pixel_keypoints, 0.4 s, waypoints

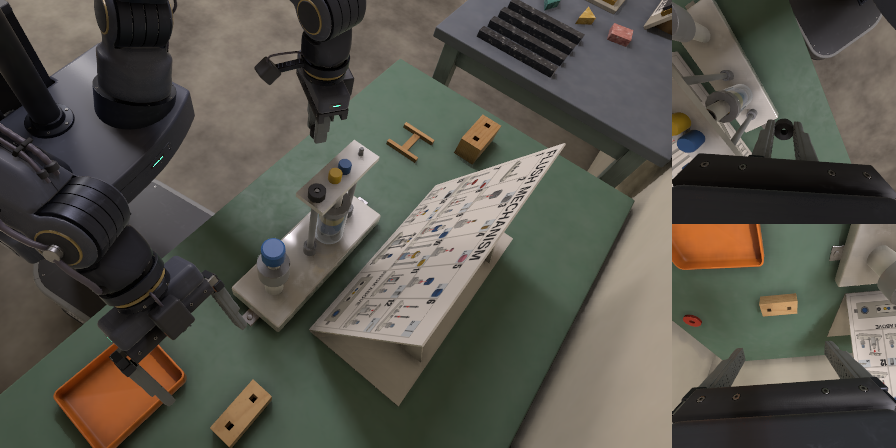R -167 164 553, 35 74 57, 62 -64 46, 110. L -32 -161 747, -11 50 86, -33 -83 45, 24. Base. Camera 758, 11 -51 -86

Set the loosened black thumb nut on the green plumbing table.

R310600500 L479338621478396603469416608 B500500500
